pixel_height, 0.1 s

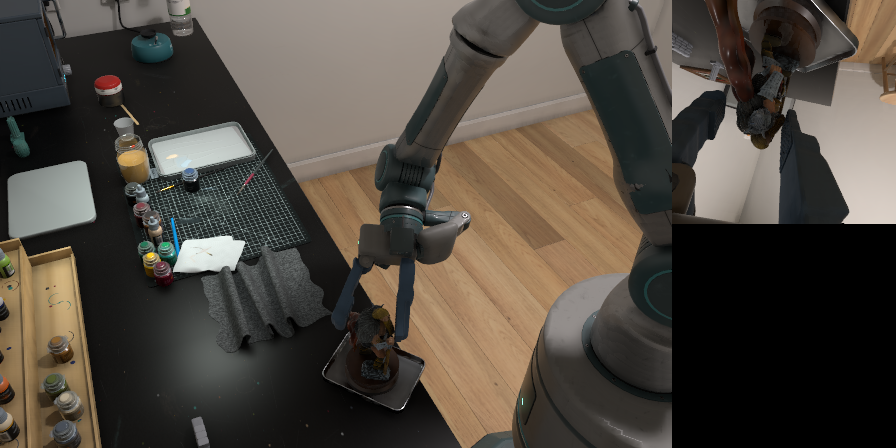R 81 652 526, -10 42 -90, 100 3 -10, 68. Camera 760, 0 66 75, 100 0 0

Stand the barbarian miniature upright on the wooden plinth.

R395330108500500500500
